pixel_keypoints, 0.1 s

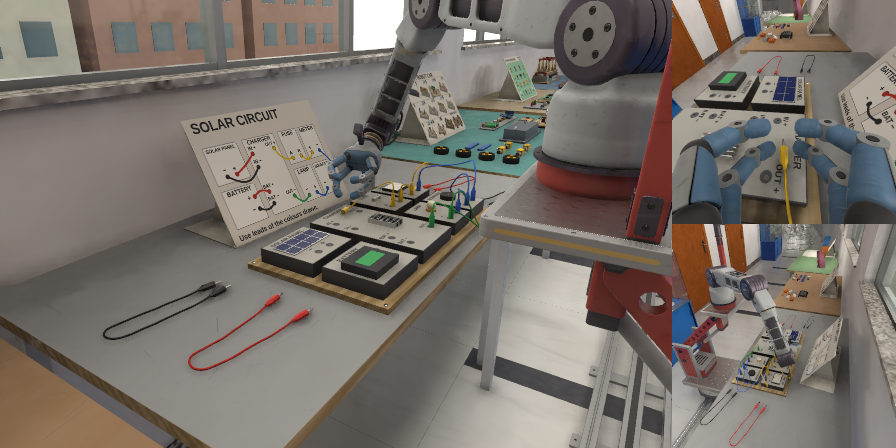R 22 -86 1142, -39 70 -59, -90 -15 42, 22, tips 18 -20 131, 18 18 128, -18 18 147, -18 -18 146. Base. Camera 451, -1 -93 -37

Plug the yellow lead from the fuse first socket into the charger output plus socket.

R527401501518450500498447502t500499500i500499500m500500500r500500500
